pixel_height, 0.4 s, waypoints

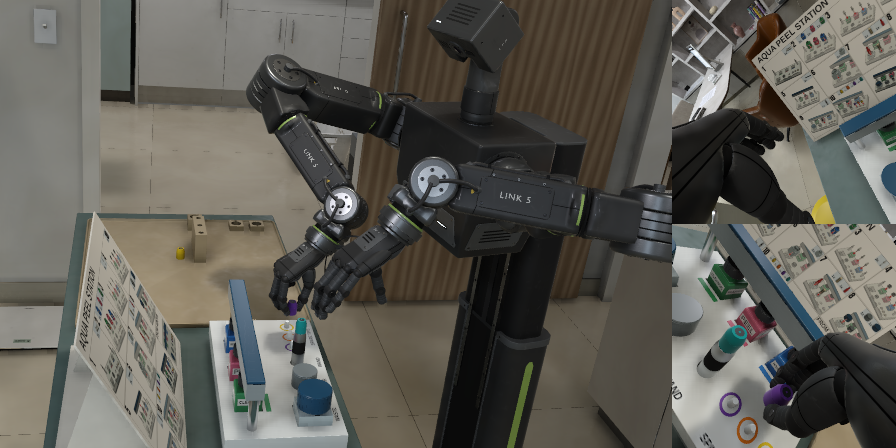R 0 723 1303, 0 100 1, -86 0 -50, 12, tips 13 27 104, 20 53 105, 5 51 105, -8 36 47, -18 35 43. L 80 547 1016, 0 100 0, 91 0 41, 81, tips 13 10 103, 18 -89 104, 3 -90 105, -11 -90 102, -24 -88 86. Base. Camera 836, 4 39 92, 99 -11 0

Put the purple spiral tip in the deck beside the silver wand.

R293330075499499499488t501508498i499495499m500497499r500500500l500500500 L348300290500500500500 B500500500
